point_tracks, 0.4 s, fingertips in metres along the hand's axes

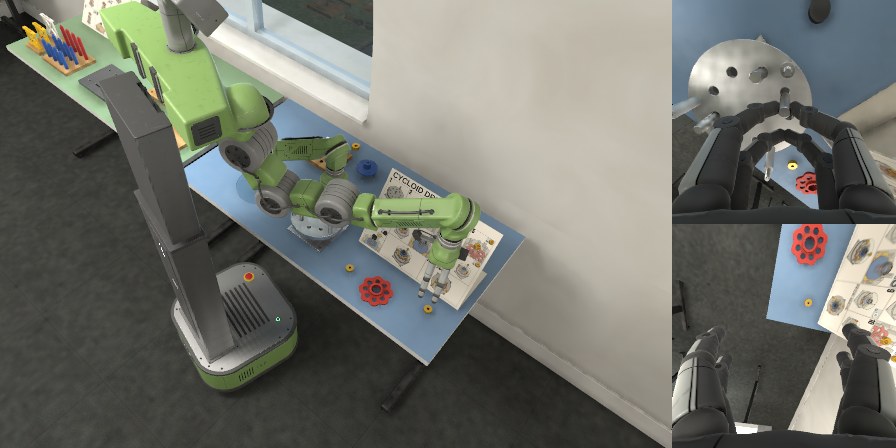R 268 133 1338, -4 63 78, 43 -69 58, 126, tips 18 -74 147, 18 74 147, -18 74 147, -18 -74 147. L -11 -78 1773, -4 63 78, 99 -10 13, 7, tips 19 12 145, 18 -11 146, -18 -4 145, -18 6 145. Base. Camera 1462, 4 -62 -78
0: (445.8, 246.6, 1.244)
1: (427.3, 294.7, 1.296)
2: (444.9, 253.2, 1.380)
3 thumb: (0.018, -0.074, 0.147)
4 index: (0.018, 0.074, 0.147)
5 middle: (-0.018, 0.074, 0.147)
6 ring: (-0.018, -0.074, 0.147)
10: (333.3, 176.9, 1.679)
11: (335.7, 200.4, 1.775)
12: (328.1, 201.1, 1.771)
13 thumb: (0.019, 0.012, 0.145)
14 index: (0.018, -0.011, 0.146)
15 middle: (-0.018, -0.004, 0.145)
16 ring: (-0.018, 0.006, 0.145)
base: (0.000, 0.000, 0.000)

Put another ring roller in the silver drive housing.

0: (445.8, 246.4, 1.244)
1: (427.3, 294.6, 1.296)
2: (444.8, 253.1, 1.380)
10: (333.3, 176.6, 1.681)
11: (334.8, 200.2, 1.776)
12: (329.1, 200.8, 1.773)
13 thumb: (0.019, -0.012, 0.132)
14 index: (0.018, 0.024, 0.124)
15 middle: (-0.018, 0.028, 0.123)
16 ring: (-0.018, -0.026, 0.123)
